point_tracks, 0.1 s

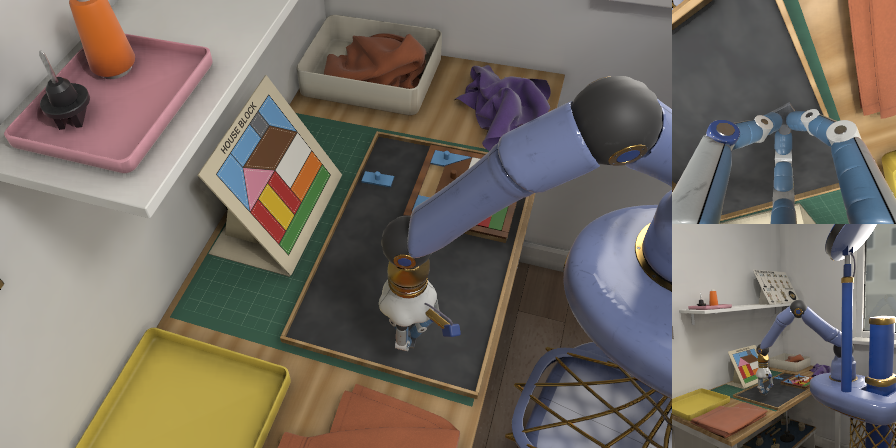R 121 184 1161, 8 63 77, -97 22 -8, 7, tips 0 -11 146, 10 6 146, -11 5 146. Base. Camera 1092, -8 -63 -77
0: (406.9, 292.8, 1.068)
1: (414.5, 330.4, 1.162)
2: (399.2, 334.1, 1.160)
3: (0.000, -0.011, 0.146)
4: (0.010, 0.006, 0.146)
5: (-0.011, 0.005, 0.146)
base: (0.000, 0.000, 0.000)

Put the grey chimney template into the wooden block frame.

0: (408.0, 281.0, 1.073)
1: (413.8, 319.7, 1.166)
2: (402.5, 322.5, 1.165)
3: (0.000, 0.001, 0.140)
4: (-0.005, -0.003, 0.136)
5: (0.005, -0.003, 0.136)
